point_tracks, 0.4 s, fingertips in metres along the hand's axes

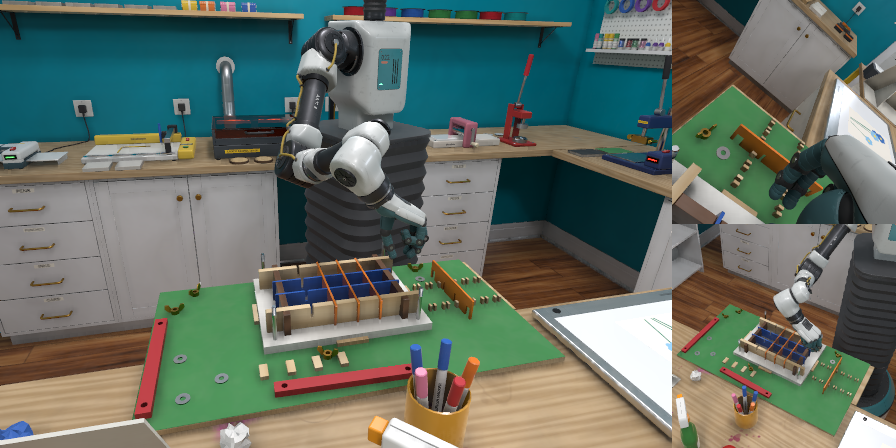R 132 55 880, 1 92 39, 96 -12 25, 19, tips 15 30 125, 24 64 126, 6 64 125, -10 40 66, -21 39 59. Base. Camera 522, 2 -92 -39
0: (402.8, 194.4, 0.832)
1: (391.0, 251.5, 0.875)
2: (408.6, 248.9, 0.885)
3 thumb: (0.015, 0.030, 0.125)
4 index: (0.024, 0.064, 0.126)
5 middle: (0.006, 0.064, 0.125)
6 ring: (-0.010, 0.040, 0.066)
7 little: (-0.021, 0.039, 0.059)
base: (0.000, 0.000, 0.000)

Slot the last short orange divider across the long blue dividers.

0: (448.6, 196.2, 0.850)
1: (433.8, 252.1, 0.892)
2: (450.8, 250.1, 0.901)
